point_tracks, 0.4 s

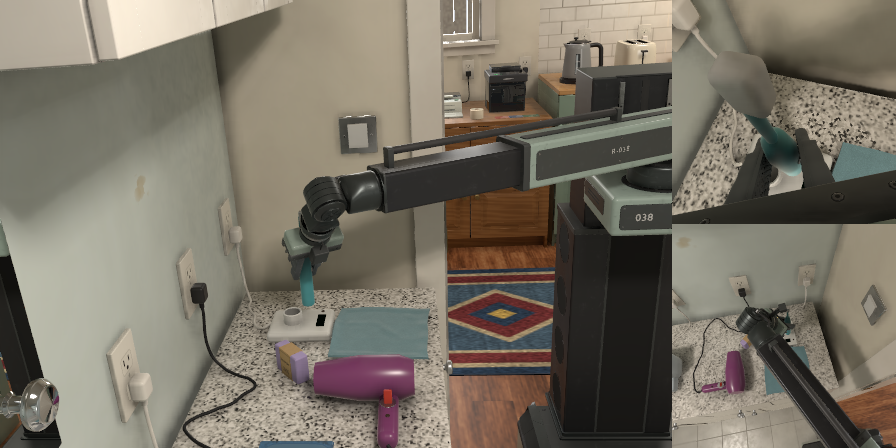R -68 99 1403, -19 56 81, 91 -21 36, 27. Camera 714, -8 -93 -36
0: (312.0, 238.9, 1.306)
1: (292.5, 272.2, 1.394)
2: (313.1, 266.9, 1.411)

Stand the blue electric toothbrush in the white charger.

0: (293.2, 243.8, 1.289)
1: (280.4, 275.5, 1.382)
2: (289.3, 273.2, 1.389)
